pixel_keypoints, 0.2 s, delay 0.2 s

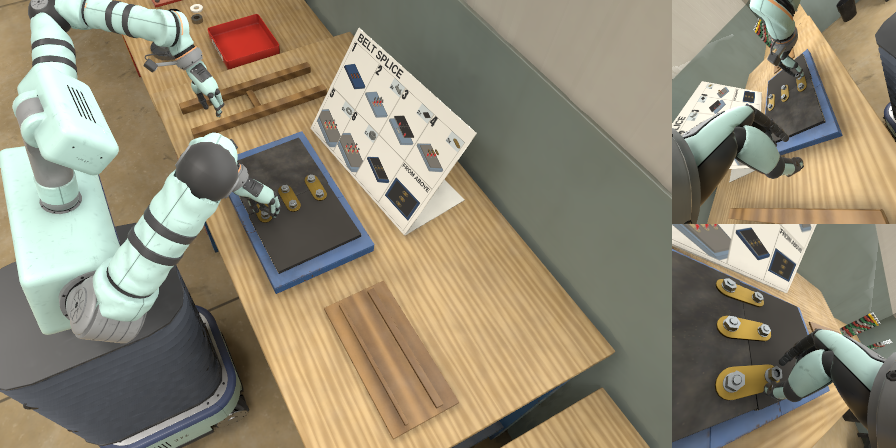R -164 -28 1187, -1 56 83, 94 28 -18, 19, tips 13 17 105, 13 61 105, 6 37 58. L -303 -280 1251, 0 56 83, -78 -51 35, 17, tips 13 -19 104, 13 -61 105, 5 -37 62. Base. Camera 1887, 0 -55 -83

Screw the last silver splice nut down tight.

R423432500422479499436482502t500499500i500500500m500499504 L365269500371324499380332501t500500500i500500500m500500499
